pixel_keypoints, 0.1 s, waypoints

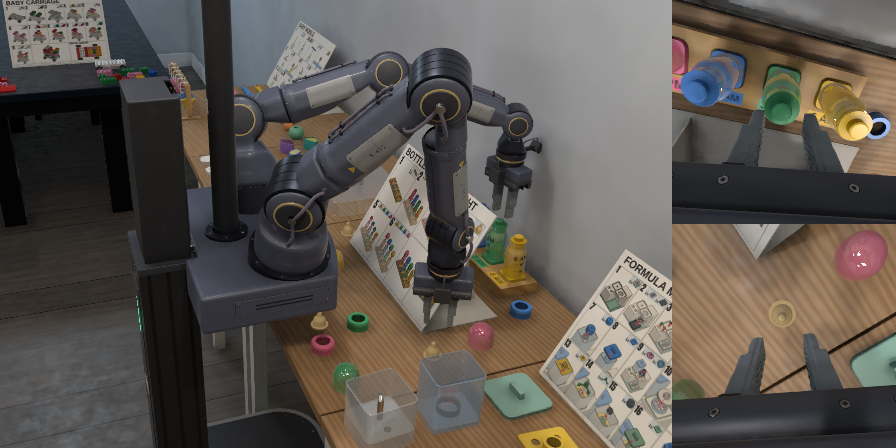R 204 186 1461, -1 80 60, 99 9 -11, 35. L 401 -36 1761, -3 88 47, 49 42 -76, 34. Base. Camera 954, 3 -88 -47

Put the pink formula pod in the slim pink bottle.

R606568500587635500614640500 L671357473672435474656422474 B501500500
